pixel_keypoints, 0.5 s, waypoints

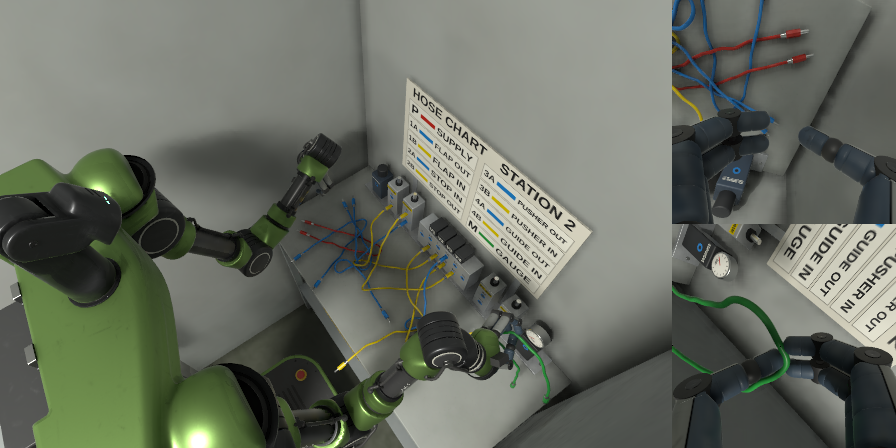R 366 219 867, 79 -21 58, -15 -98 -16, 0, tips 0 -9 130, 12 8 131, -12 7 131. L -62 -118 1371, 10 52 85, -74 -53 41, 24, tips 0 21 130, 12 -20 131, -12 -20 131. Base. Camera 1277, -10 -52 -85

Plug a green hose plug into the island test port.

R643693500678665500677652500t500508495i500495498m500494497 L474408500474438502486450499t500500500i500500500m500500500
